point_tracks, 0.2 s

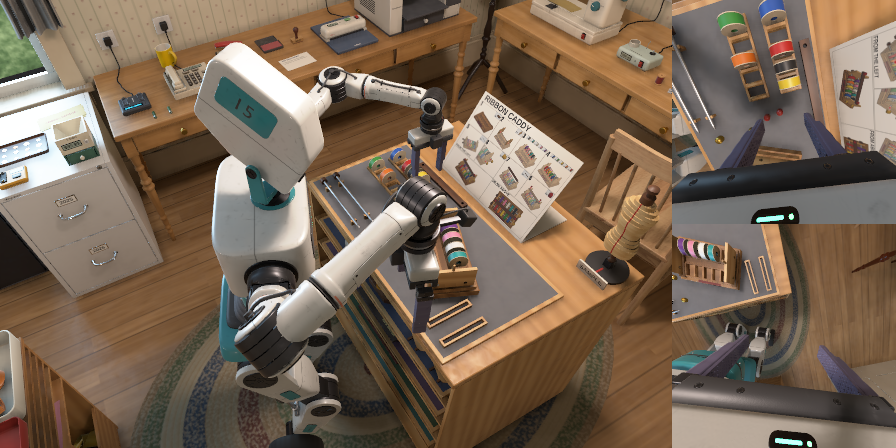R 144 136 932, 6 66 75, 11 74 -66, 128. L 291 -172 1554, 7 66 75, 93 -32 20, 74. Base. Camera 1212, -6 -66 -75
0: (414.2, 255.9, 0.843)
1: (402.6, 263.4, 0.981)
2: (418.8, 328.4, 0.883)
10: (429.0, 139.5, 1.464)
11: (439.1, 164.7, 1.563)
12: (413.0, 173.5, 1.544)
base: (0.000, 0.000, 0.000)

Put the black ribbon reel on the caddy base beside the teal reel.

10: (423.5, 131.0, 1.510)
11: (433.1, 155.6, 1.611)
12: (408.5, 165.0, 1.588)
